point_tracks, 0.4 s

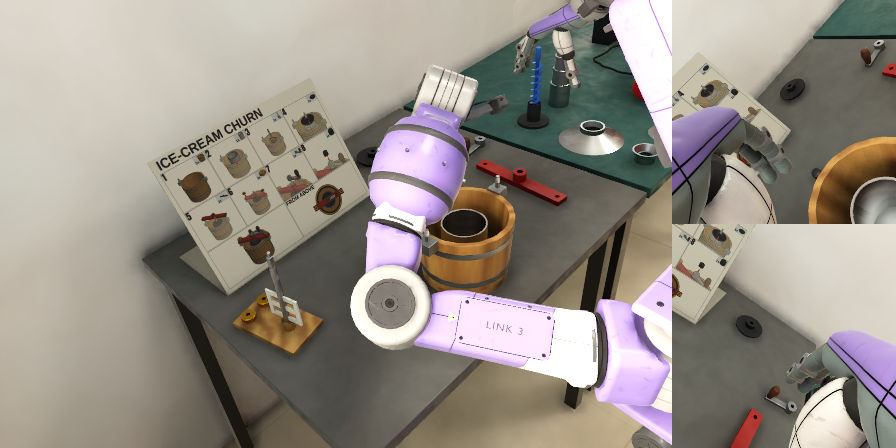R 389 -276 1054, 14 78 61, -64 -40 66, 96, tips 15 -12 123, 21 106 124, 4 106 125, -13 107 122. L 157 -79 956, 15 78 61, 29 55 -78, 66, tips 15 -6 125, 24 -87 126, 6 -87 125, -10 -41 66. Base. Camera 1557, -14 -78 -61
0: (550.7, 8.4, 0.981)
1: (573.6, 81.1, 1.016)
2: (518.3, 67.1, 1.092)
3: (0.015, -0.012, 0.123)
4: (0.021, 0.106, 0.124)
5: (0.004, 0.106, 0.125)
6: (-0.013, 0.107, 0.122)
10: (424.8, 111.9, 0.883)
11: (439.9, 189.0, 0.922)
12: (418.2, 164.0, 0.990)
13: (0.015, -0.006, 0.125)
14: (0.024, -0.087, 0.126)
15: (0.006, -0.087, 0.125)
16: (-0.010, -0.041, 0.066)
base: (0.000, 0.000, 0.000)

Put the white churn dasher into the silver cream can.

0: (550.6, 8.4, 0.981)
1: (573.7, 81.1, 1.016)
2: (518.4, 67.1, 1.092)
10: (382.6, 120.6, 0.869)
11: (401.3, 196.5, 0.912)
12: (378.2, 174.7, 0.971)
13: (0.015, -0.014, 0.124)
14: (0.023, -0.085, 0.126)
15: (0.006, -0.084, 0.125)
16: (-0.010, -0.041, 0.065)
